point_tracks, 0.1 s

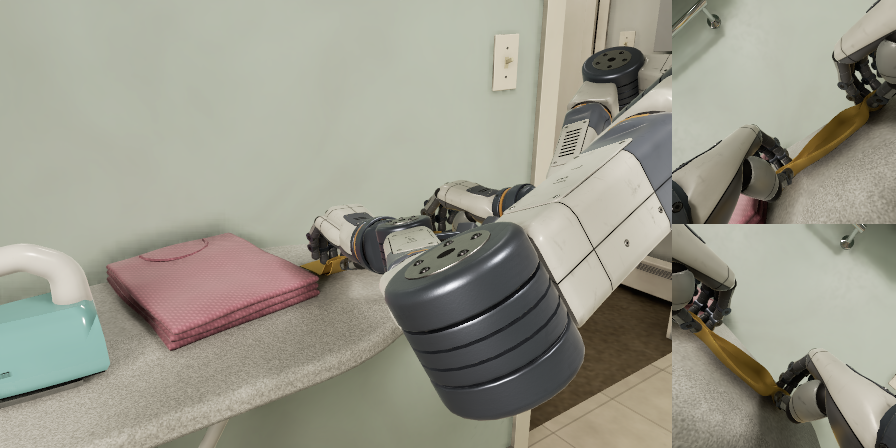R 154 19 819, -32 59 74, -53 -76 38, 0, tips 17 43 122, 21 58 125, 4 59 125, -13 54 121, -28 56 109. L 12 52 746, -23 58 78, 31 81 -51, 2, tips 16 -42 121, 21 -58 125, 4 -59 125, -12 -54 122, -28 -57 109. Camera 1196, -5 -95 -32
0: (471.4, 185.8, 0.731)
1: (436.5, 239.9, 0.816)
2: (428.8, 230.1, 0.823)
3: (0.017, 0.043, 0.122)
4: (0.021, 0.058, 0.125)
5: (0.004, 0.059, 0.125)
6: (-0.013, 0.054, 0.121)
7: (-0.028, 0.056, 0.109)
10: (366.2, 209.1, 0.652)
11: (345.5, 265.5, 0.741)
12: (340.8, 252.9, 0.752)
13: (0.016, -0.042, 0.121)
14: (0.021, -0.058, 0.125)
15: (0.004, -0.059, 0.125)
16: (-0.012, -0.054, 0.122)
17: (-0.028, -0.057, 0.109)

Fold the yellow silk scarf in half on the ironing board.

0: (477.9, 187.3, 0.720)
1: (446.1, 247.4, 0.801)
2: (429.7, 226.6, 0.817)
3: (0.015, 0.023, 0.124)
4: (0.021, 0.070, 0.125)
5: (0.004, 0.069, 0.125)
6: (-0.013, 0.070, 0.121)
7: (-0.028, 0.069, 0.109)
10: (372.9, 211.4, 0.642)
11: (353.8, 275.2, 0.725)
12: (343.8, 249.0, 0.747)
13: (0.015, -0.023, 0.124)
14: (0.021, -0.070, 0.126)
15: (0.004, -0.070, 0.126)
16: (-0.012, -0.066, 0.121)
17: (-0.028, -0.070, 0.109)
